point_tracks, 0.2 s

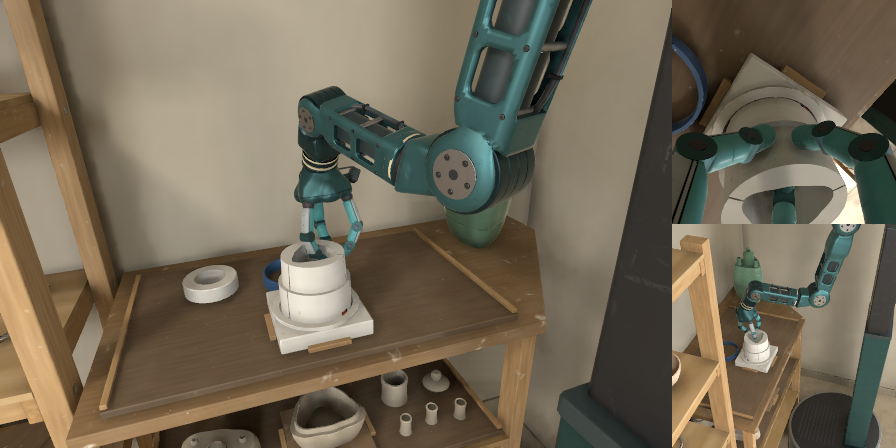R -6 48 753, 15 97 21, 35 15 -93, 23, tips 0 -17 152, 14 8 150, -23 13 153. Base. Camera 449, -5 -93 -38
0: (320.6, 182.8, 0.728)
1: (327.3, 248.1, 0.773)
2: (335.6, 253.1, 0.733)
3: (0.000, -0.017, 0.152)
4: (0.014, 0.008, 0.150)
5: (-0.023, 0.013, 0.153)
base: (0.000, 0.000, 0.000)

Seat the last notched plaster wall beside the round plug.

0: (320.6, 182.7, 0.728)
1: (327.0, 247.8, 0.775)
2: (336.1, 253.3, 0.731)
3: (0.000, -0.019, 0.152)
4: (0.016, 0.009, 0.150)
5: (-0.025, 0.014, 0.153)
